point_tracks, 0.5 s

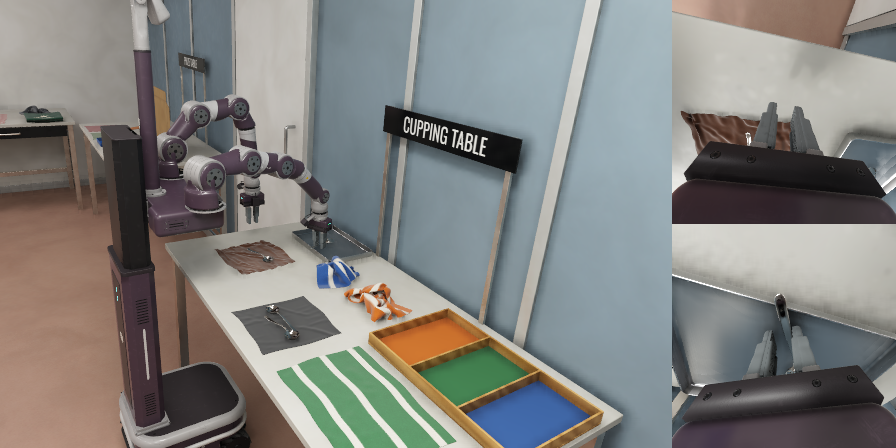R -69 85 2153, -1 90 43, -85 -23 46, 25. L -364 -17 2217, -6 93 36, 85 -14 51, 22. Base. Camera 885, 6 -93 -36
0: (318.7, 217.4, 2.102)
1: (323.1, 244.6, 2.143)
2: (314.2, 241.9, 2.163)
10: (251.2, 192.7, 2.174)
11: (255.7, 218.4, 2.228)
12: (246.7, 219.7, 2.207)
base: (0.000, 0.000, 0.000)

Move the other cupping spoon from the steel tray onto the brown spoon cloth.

0: (318.7, 218.5, 2.105)
1: (323.2, 245.6, 2.146)
2: (314.4, 243.0, 2.167)
10: (251.3, 192.7, 2.175)
11: (255.7, 218.4, 2.228)
12: (246.8, 219.7, 2.207)
